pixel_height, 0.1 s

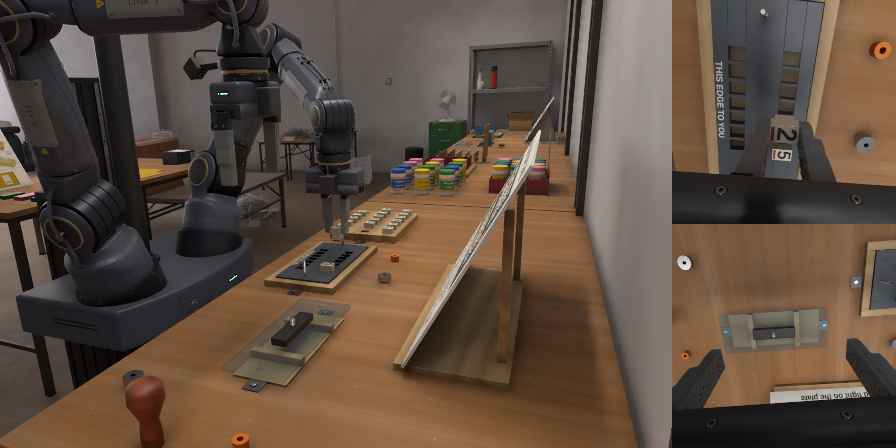R -124 106 708, 0 100 0, 37 0 93, 110. L -9 271 982, 0 100 1, 93 0 -38, 24. Base. Camera 361, -1 26 97, 100 4 0

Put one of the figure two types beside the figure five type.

R252169255 L331236078500500500489 B500500500
